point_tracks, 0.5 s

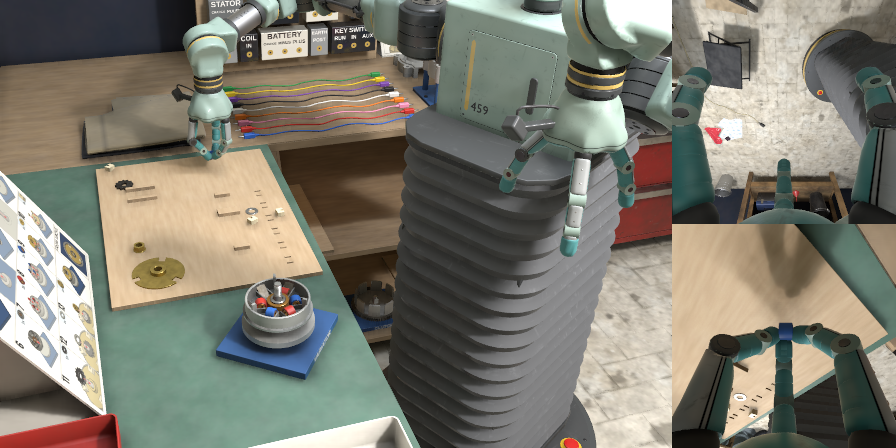R -266 -154 1642, -2 84 54, 88 -24 41, 6, tips 0 -12 146, 14 9 146, -3 2 145. L 276 -21 904, -2 84 54, -73 -38 57, 142, tips 0 82 147, 71 -41 147, -71 -41 147. Base. Camera 1601, 2 -84 -54
0: (208.8, 100.9, 1.577)
1: (207.1, 153.4, 1.637)
2: (218.2, 151.0, 1.647)
3: (0.000, -0.012, 0.146)
4: (0.014, 0.009, 0.146)
5: (-0.003, 0.002, 0.145)
10: (586.0, 113.8, 0.839)
11: (507.8, 182.0, 0.950)
12: (630.6, 232.2, 0.859)
13: (0.000, 0.082, 0.147)
14: (0.071, -0.041, 0.147)
15: (-0.071, -0.041, 0.147)
base: (0.000, 0.000, 0.000)

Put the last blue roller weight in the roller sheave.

0: (216.3, 84.5, 1.455)
1: (214.2, 140.6, 1.519)
2: (220.8, 136.8, 1.533)
3: (0.000, -0.001, 0.140)
4: (0.000, -0.002, 0.137)
5: (0.008, -0.004, 0.138)
10: (586.0, 113.6, 0.839)
11: (507.7, 181.9, 0.950)
12: (630.5, 232.1, 0.859)
